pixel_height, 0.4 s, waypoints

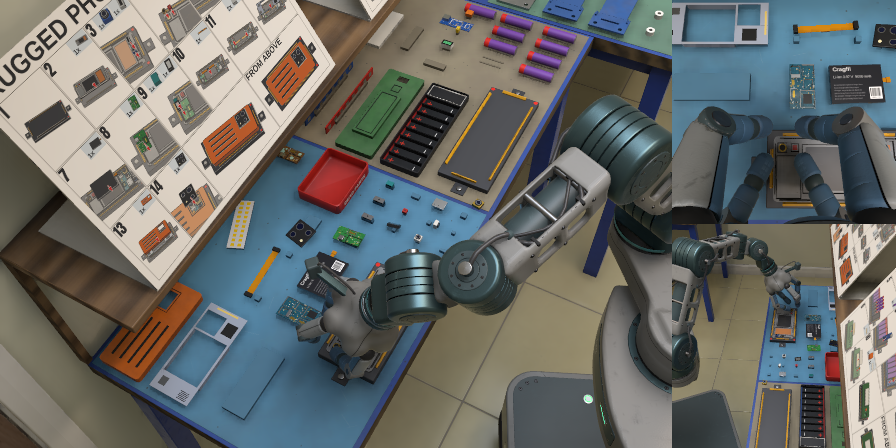R -80 1000 528, -43 87 25, 89 35 30, 38, tips 0 -29 157, 28 0 157, 0 28 157, -29 0 157. Base. Camera 1061, -6 81 58, 100 8 0

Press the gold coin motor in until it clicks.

R321340055500501500499t500500500i500500500m500500500r499500500 B500500500
